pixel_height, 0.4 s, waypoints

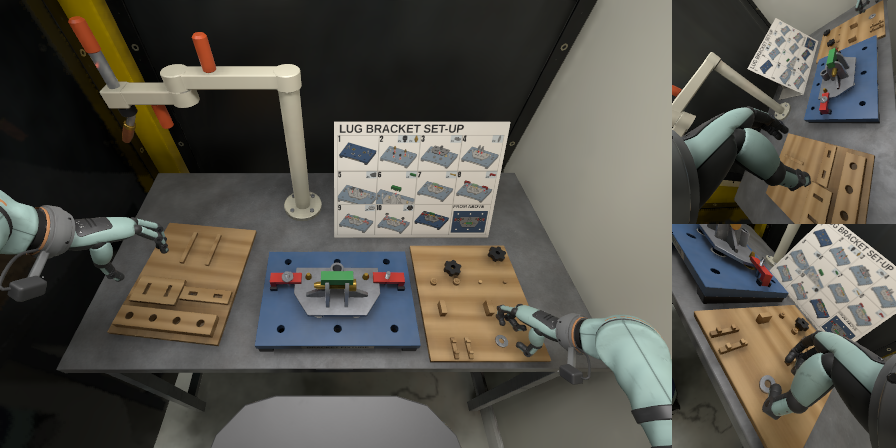R 353 637 218, -16 98 -7, -39 0 92, 23, tips 13 15 91, 14 63 91, 5 37 62. L -316 427 266, 1 100 -1, -64 0 -77, 60, tips 13 -3 104, 20 -75 105, 5 -76 105. Base. Head 0 50. Camera 690, 0 78 62, 100 0 0

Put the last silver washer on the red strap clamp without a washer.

R507335046500500500501t500498500i500502500m500500500 L139259262500500500501t500500500i500500500m500500500 B500500500
